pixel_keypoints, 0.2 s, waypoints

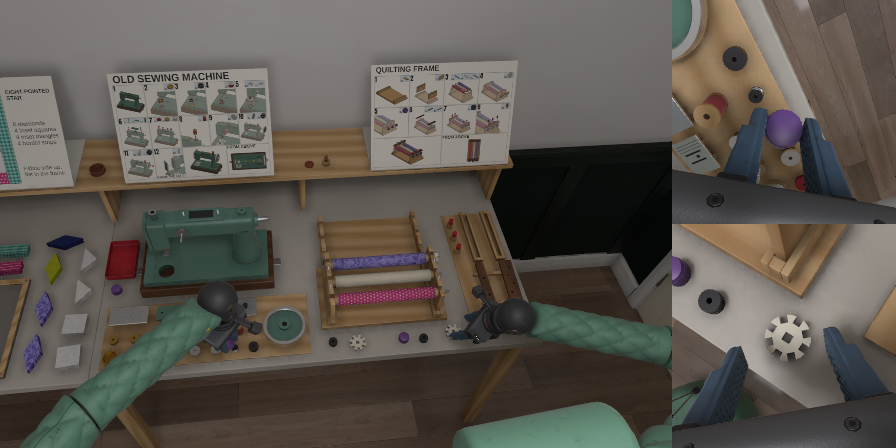R 345 281 1493, -42 28 86, 64 -59 50, 62. L -268 297 1367, -4 62 78, -53 65 -54, 28. Base. Camera 1391, 4 -62 -78

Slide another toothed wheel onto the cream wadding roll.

R646648521611673518627639520 L387641499390679505396670494 B500499500
